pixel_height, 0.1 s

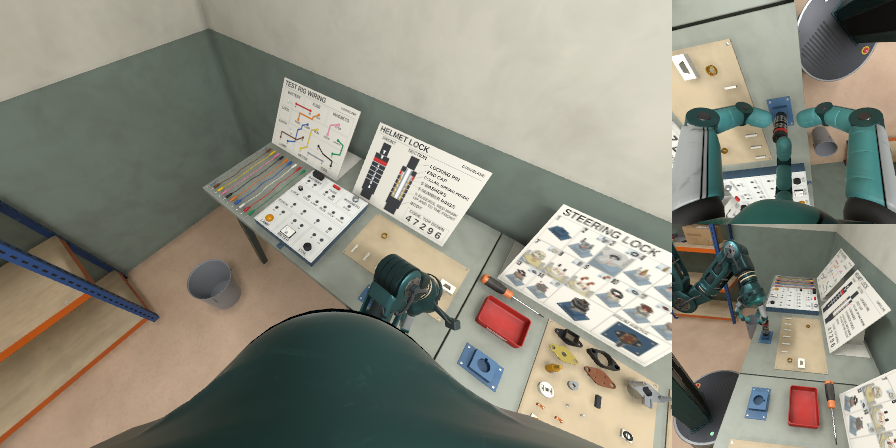R 179 663 194, 0 100 0, -98 0 -18, 32, tips 0 -24 136, 21 12 136, -21 12 136. Base. Camera 832, 0 83 56, 100 0 0

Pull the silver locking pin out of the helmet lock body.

R405307170500500500501t500500500i500501500m500501500 B529501534
